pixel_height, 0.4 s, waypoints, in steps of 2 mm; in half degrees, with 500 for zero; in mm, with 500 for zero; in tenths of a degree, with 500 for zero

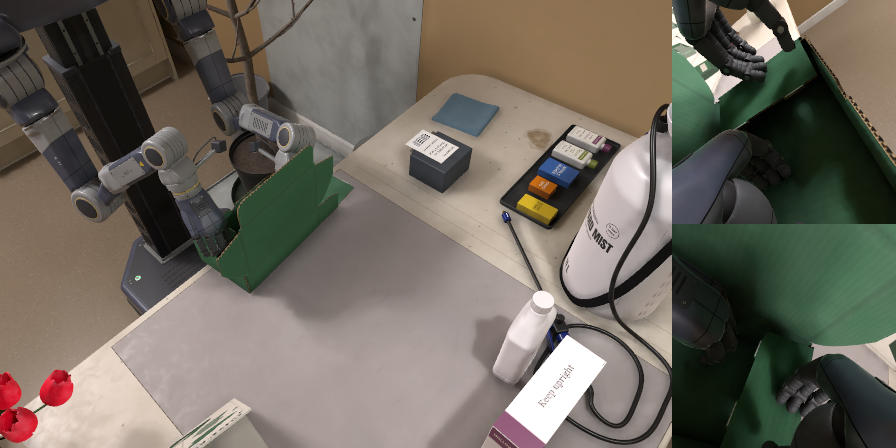R -320 876 715, -15 97 18, 63 24 -74, 37, tips 15 20 124, 21 73 125, 4 71 125, -13 74 121, -28 78 109. L -199 951 785, 0 100 0, 48 0 88, 46, tips 15 -16 124, 21 -77 125, 4 -77 125, -12 -79 122, -28 -80 109. Base. Camera 1719, -5 76 64, 100 6 0

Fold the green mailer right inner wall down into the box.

R217240419504488504486t500507500i500492500m500495501r500491500l500489500 L277231380502499499503t500499500i499497501m500496501r500500500l500500500 B500500500
